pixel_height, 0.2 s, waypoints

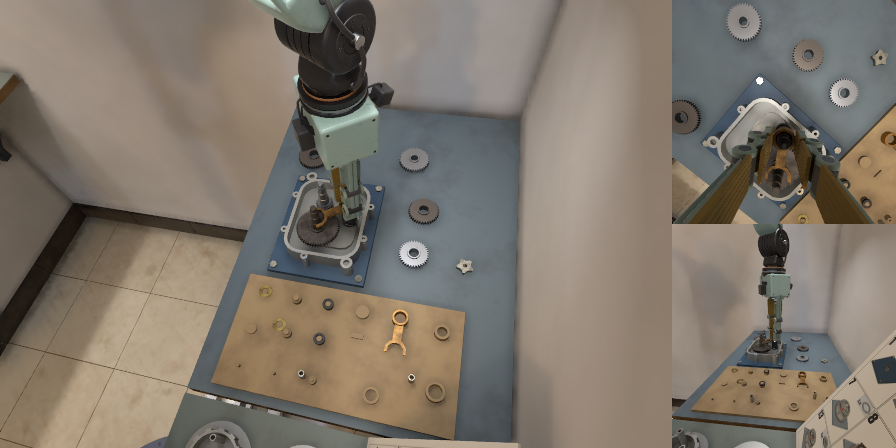R -42 633 448, 0 100 0, 35 0 -94, 32. Camera 733, -8 84 53, 100 10 0

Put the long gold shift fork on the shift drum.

R346198100500500500489
